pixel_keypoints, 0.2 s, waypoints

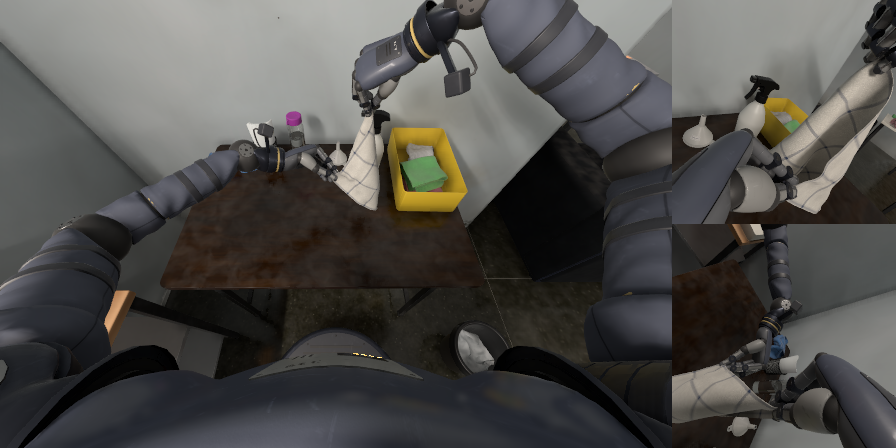R 71 -239 462, 3 12 99, -100 2 3, 0, tips 14 43 126, 23 50 126, 4 49 127, -13 47 121, -28 49 109. L -6 -133 599, 80 57 18, -43 76 -48, 0, tips 15 -41 126, 23 -50 125, 4 -48 126, -13 -47 122, -28 -49 109. Base. Head 0 57. Camera 1300, 0 -54 -84

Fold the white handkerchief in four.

R542257506540334500530334503t503519494i498490496m500494497r500500500l500500500 L455378478489428489494421489t502482494i498510496m500505497r500500500l500500500
